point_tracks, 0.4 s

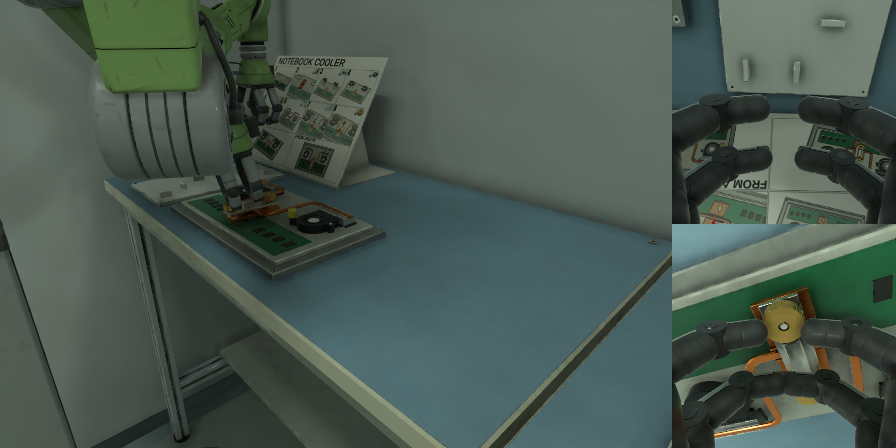R -152 -35 713, 16 87 47, -41 -37 83, 18, tips 19 -17 131, 18 18 131, -18 5 129, -18 -5 129. L -182 -231 1016, 1 92 39, -66 -28 69, 15, tips 18 15 130, 18 -16 131, -18 -15 130, -18 15 130. Base. Camera 283, -1 -92 -39
0: (223.3, 132.3, 0.656)
1: (246.3, 206.2, 0.697)
2: (240.8, 198.5, 0.729)
3: (0.019, -0.017, 0.131)
4: (0.018, 0.018, 0.131)
5: (-0.018, 0.005, 0.129)
6: (-0.018, -0.005, 0.129)
10: (253.7, 71.8, 0.969)
11: (254.1, 124.5, 1.028)
12: (262.1, 126.4, 1.004)
13: (0.018, 0.015, 0.130)
14: (0.018, -0.016, 0.131)
15: (-0.018, -0.015, 0.130)
16: (-0.018, 0.015, 0.130)
base: (0.000, 0.000, 0.000)

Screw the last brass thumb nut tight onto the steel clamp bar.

0: (221.9, 134.0, 0.657)
1: (245.1, 208.0, 0.696)
2: (239.6, 199.6, 0.730)
3: (0.019, -0.018, 0.131)
4: (0.018, 0.019, 0.130)
5: (-0.018, 0.007, 0.129)
6: (-0.018, -0.007, 0.129)
10: (253.5, 71.8, 0.969)
11: (253.8, 124.5, 1.028)
12: (261.9, 126.3, 1.004)
